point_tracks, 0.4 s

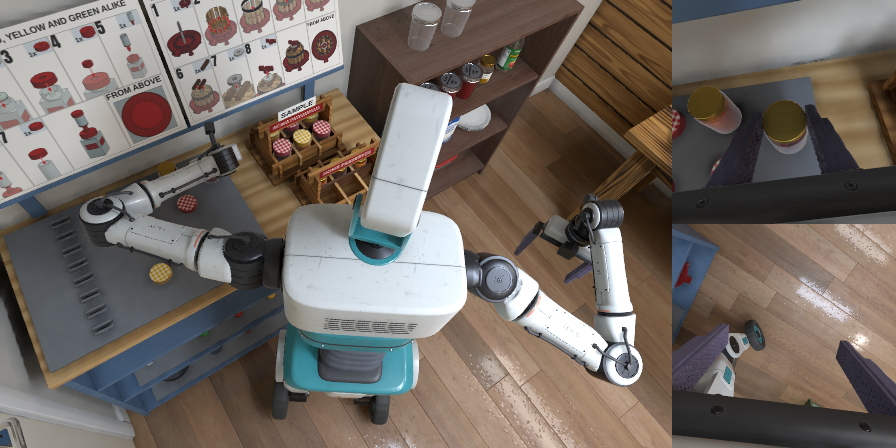R 538 103 1186, -8 47 88, 84 50 -20, 128. L -377 -186 1342, -41 -13 90, 84 -44 32, 50. Base. Camera 2054, 8 -48 -88
0: (567.0, 242.5, 1.081)
1: (516.5, 248.0, 1.201)
2: (569.7, 277.9, 1.171)
10: (213.2, 159.6, 1.234)
11: (217.3, 154.9, 1.353)
12: (195.0, 164.2, 1.331)
base: (0.000, 0.000, 0.000)

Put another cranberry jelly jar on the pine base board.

10: (238.7, 164.9, 1.220)
11: (237.8, 161.3, 1.338)
12: (219.4, 170.6, 1.318)
